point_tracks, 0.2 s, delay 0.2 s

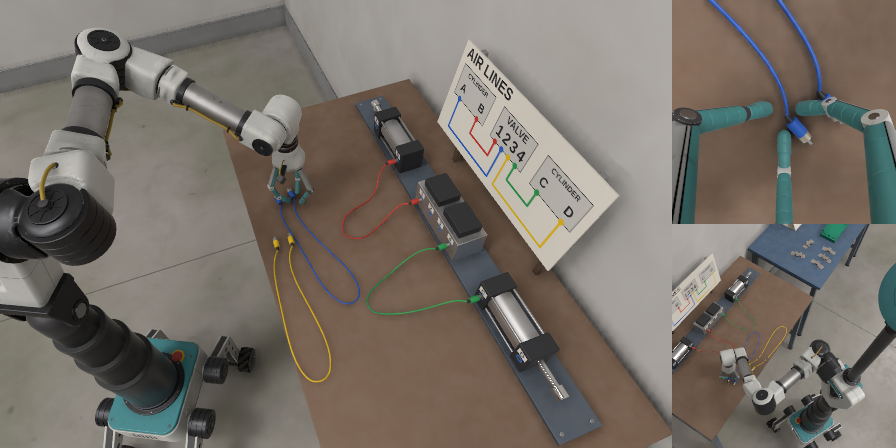R -113 -75 1224, 4 57 82, -78 -49 38, 28, tips 0 -20 199, 18 10 199, -18 10 199. Base. Camera 968, -4 -57 -82
0: (289.3, 167.1, 1.125)
1: (301.1, 200.2, 1.215)
2: (288.2, 192.1, 1.233)
3: (0.000, -0.020, 0.199)
4: (0.018, 0.010, 0.199)
5: (-0.018, 0.010, 0.199)
base: (0.000, 0.000, 0.000)

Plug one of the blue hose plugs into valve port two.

0: (288.6, 167.1, 1.125)
1: (298.9, 199.2, 1.216)
2: (289.1, 193.0, 1.230)
3: (0.000, -0.014, 0.199)
4: (0.013, 0.007, 0.200)
5: (-0.014, 0.007, 0.199)
